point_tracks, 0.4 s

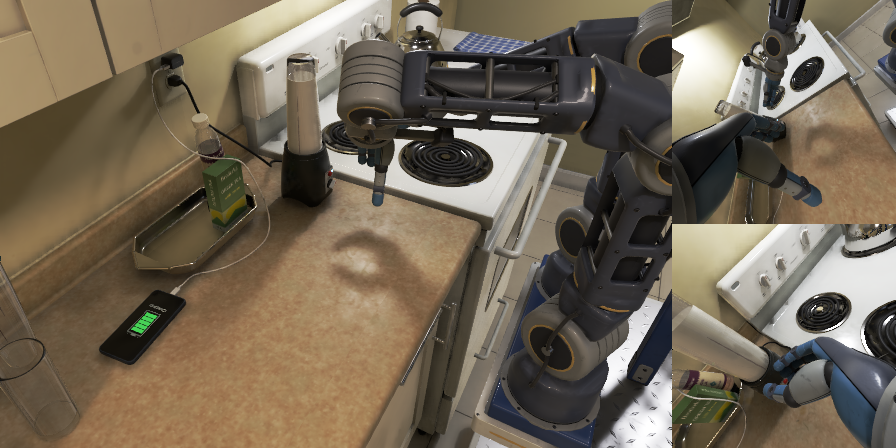R 37 -194 1044, -92 39 7, 0 -19 98, 20, tips 13 23 105, 18 55 106, 3 55 106, -10 56 102. L 60 -66 745, 1 78 63, -6 63 -78, 81, tips 13 10 103, 18 -89 104, 3 -89 105, -11 -90 102. Camera 686, -1 -78 -63
0: (408.3, 103.6, 1.035)
1: (353.7, 127.5, 1.025)
2: (353.0, 127.3, 1.064)
3: (0.013, 0.023, 0.105)
4: (0.018, 0.055, 0.106)
5: (0.003, 0.055, 0.106)
6: (-0.010, 0.056, 0.102)
10: (380.3, 100.9, 0.670)
11: (376.7, 198.1, 0.706)
12: (376.7, 159.3, 0.784)
13: (0.013, 0.010, 0.103)
14: (0.018, -0.089, 0.104)
15: (0.003, -0.089, 0.105)
16: (-0.011, -0.090, 0.102)

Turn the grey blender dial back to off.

0: (408.1, 113.5, 1.046)
1: (352.5, 135.0, 1.042)
2: (353.8, 136.3, 1.082)
3: (0.013, 0.022, 0.105)
10: (380.3, 101.1, 0.670)
11: (376.7, 198.4, 0.706)
12: (376.7, 159.5, 0.784)
